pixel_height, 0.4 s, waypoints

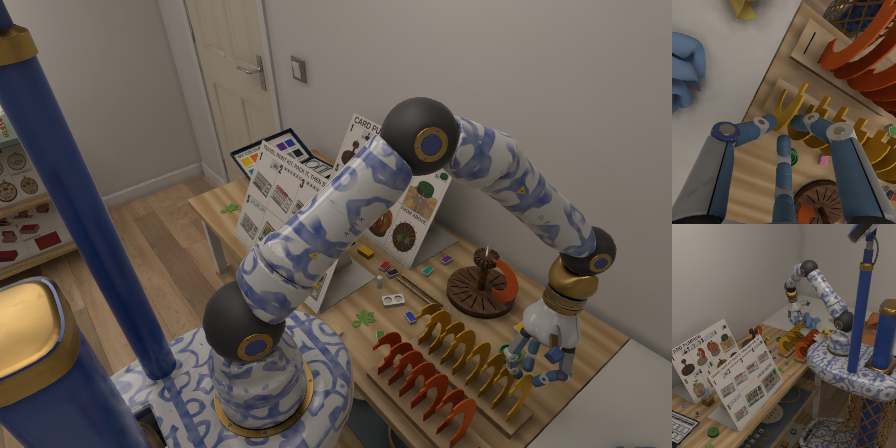R 293 697 467, -21 97 -16, -60 0 80, 20, tips 0 -18 147, 15 9 146, -16 9 146. Base. Camera 821, -4 60 80, 100 6 0

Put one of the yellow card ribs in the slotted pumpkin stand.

R527376109500500500499i500500500m500500500 B500500500
